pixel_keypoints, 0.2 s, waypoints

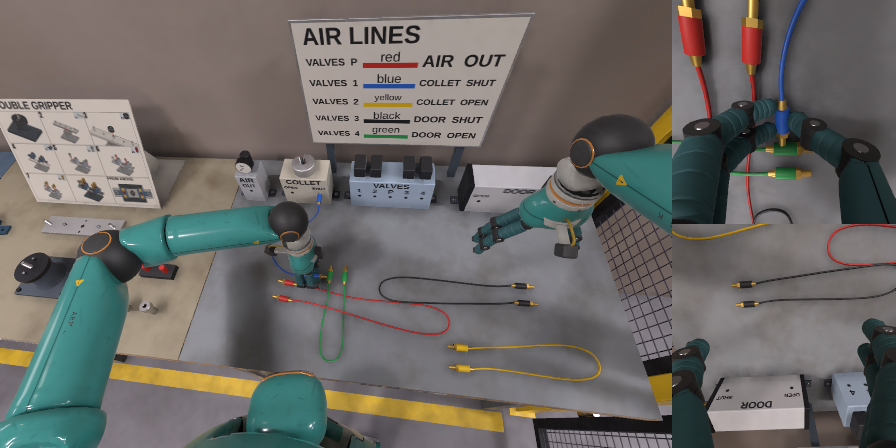R 327 37 558, 8 52 85, -99 -6 14, 126, tips 0 -75 146, 12 74 147, -12 74 147. L -54 120 772, 13 54 83, 16 -84 51, 8, tips 0 11 146, 12 -14 147, -12 -13 146. Base. Camera 732, -8 -53 -85

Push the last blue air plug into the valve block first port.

R719471500 L465536491477565490476577495t500495498i500505498m500504499
